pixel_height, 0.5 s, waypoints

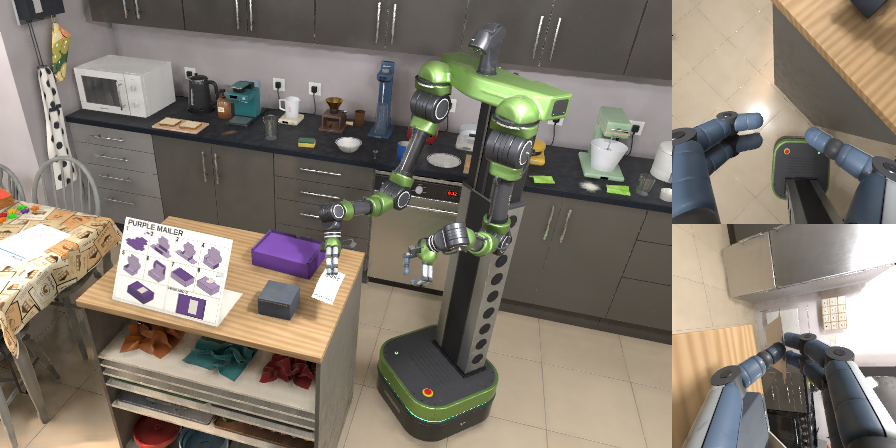R 27 1079 1450, 1 22 -98, -10 -97 -22, 0, tips 0 -7 144, 12 6 146, -12 6 146. L 285 1078 1420, -41 90 -15, -43 -4 90, 41, tips 0 29 130, 12 -28 130, -12 -28 130. Base. Camera 1249, 2 52 85, 100 -4 0

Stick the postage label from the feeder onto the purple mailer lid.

R331272170501500500500t500509496i500492496m500490496 L408279172499500500499t500500500i500500500m500500501 B502422509
